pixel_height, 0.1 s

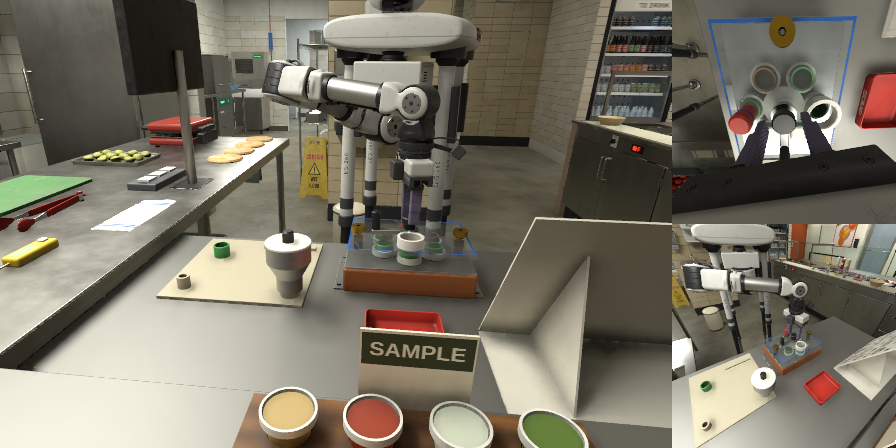R 157 283 805, 0 100 0, 10 0 -99, 46. Base. Camera 418, 0 36 93, 100 -1 0

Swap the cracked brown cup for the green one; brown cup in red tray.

R409217127500500500500
